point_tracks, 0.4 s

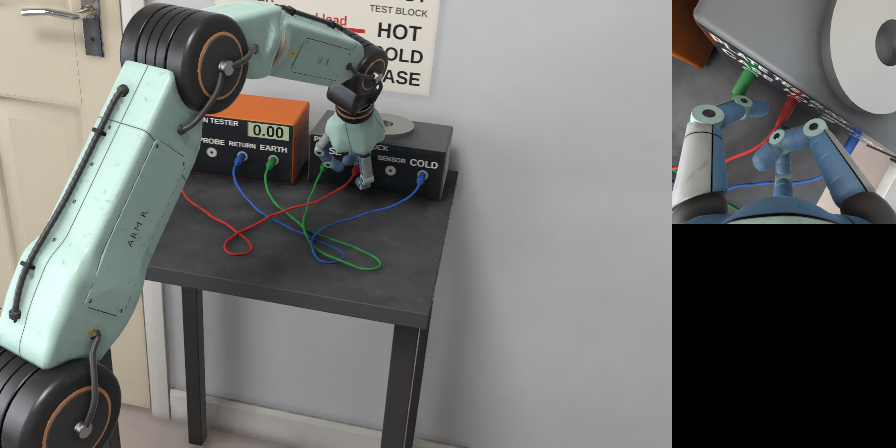R 34 -94 1277, 3 55 84, 98 12 -12, 33, tips 0 -28 140, -18 -10 95, -22 11 145. Camera 1366, 6 -88 -47
0: (354.1, 121.8, 1.176)
1: (339.8, 166.2, 1.280)
2: (370.2, 169.8, 1.273)
3: (0.000, -0.028, 0.140)
4: (-0.018, -0.010, 0.095)
5: (-0.022, 0.011, 0.145)

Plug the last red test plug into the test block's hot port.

0: (354.2, 121.4, 1.176)
1: (340.6, 166.0, 1.279)
2: (369.6, 169.4, 1.273)
3: (0.000, -0.025, 0.140)
4: (-0.018, -0.010, 0.096)
5: (-0.020, 0.012, 0.146)
